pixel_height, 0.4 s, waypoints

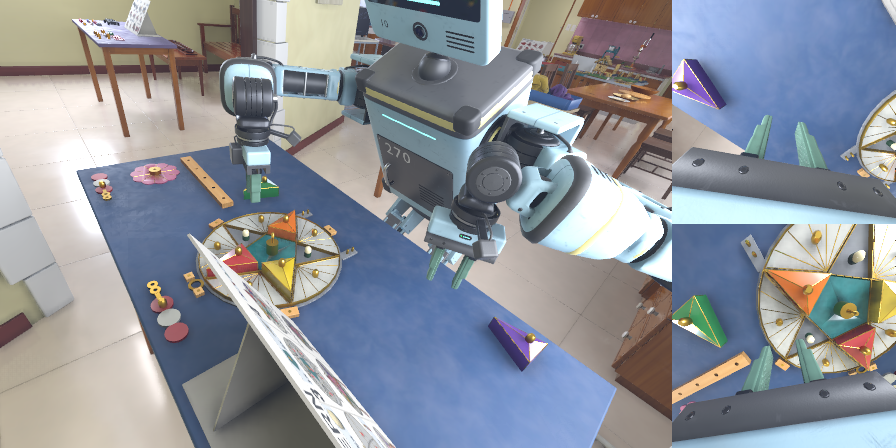R -134 397 639, 0 100 -1, 40 -1 -92, 34. L 247 386 415, 0 100 0, -93 0 36, 34. Base. Camera 495, 8 58 81, 99 -14 0

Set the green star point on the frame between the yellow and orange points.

R264166082501499499500 L443275109500500500500 B500500500
